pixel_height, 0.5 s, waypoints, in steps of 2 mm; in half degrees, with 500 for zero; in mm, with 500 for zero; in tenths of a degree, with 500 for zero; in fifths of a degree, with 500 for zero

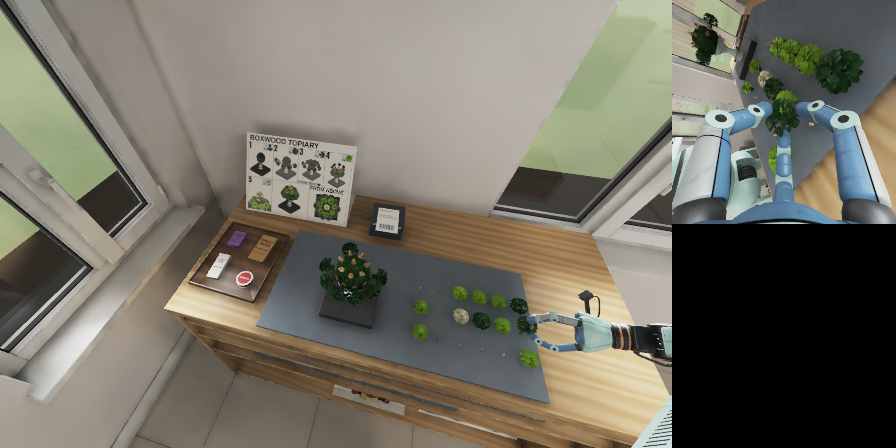R 529 725 288, -85 42 33, 39 91 -15, 30, tips 0 -24 147, 19 11 146, -20 11 146. Base. Head 15 48. Camera 1573, 0 74 67, 100 0 0

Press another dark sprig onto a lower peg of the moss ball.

R526309451487512516485t500508497i494494497m506494497 B500500500
